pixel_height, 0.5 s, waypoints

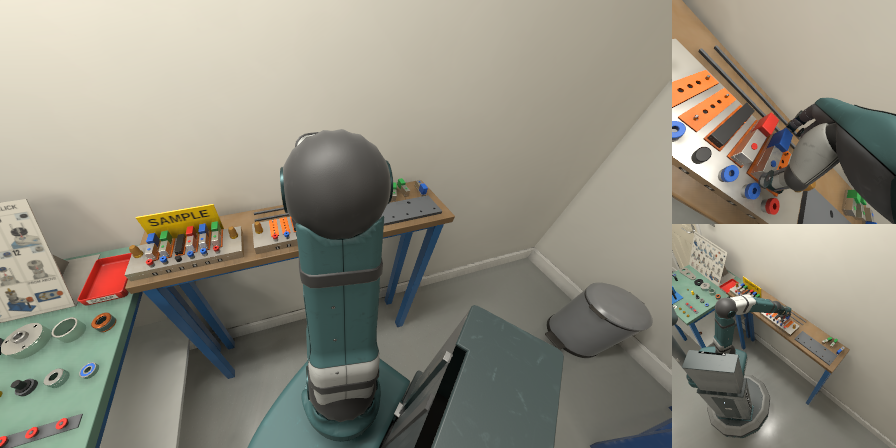R -63 533 608, 11 99 5, -28 -1 96, 42, tips 14 8 124, 16 86 125, 7 45 63. Base. Head -53 44. Camera 599, 0 69 72, 100 0 0

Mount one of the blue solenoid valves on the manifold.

R315210070500500500506t500495500i500505500m500500500 B500500500
